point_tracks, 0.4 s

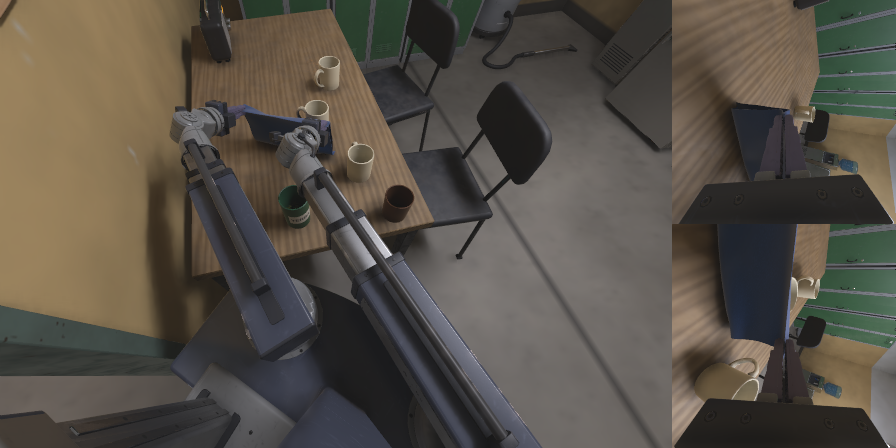R -36 -281 787, 23 -52 82, 12 -82 -56, 3. L -282 -338 819, 24 -52 82, 12 -82 -56, 3. Camera 709, 0 -48 -88
0: (309.3, 135.8, 0.688)
1: (321.9, 128.8, 0.793)
2: (322.6, 120.7, 0.780)
10: (216.4, 117.7, 0.720)
11: (239.8, 105.3, 0.812)
12: (240.4, 113.3, 0.825)

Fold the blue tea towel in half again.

0: (303.8, 154.3, 0.681)
1: (316.3, 152.3, 0.794)
2: (317.4, 143.3, 0.783)
10: (210.1, 135.2, 0.712)
11: (235.1, 128.2, 0.816)
12: (235.1, 135.1, 0.825)
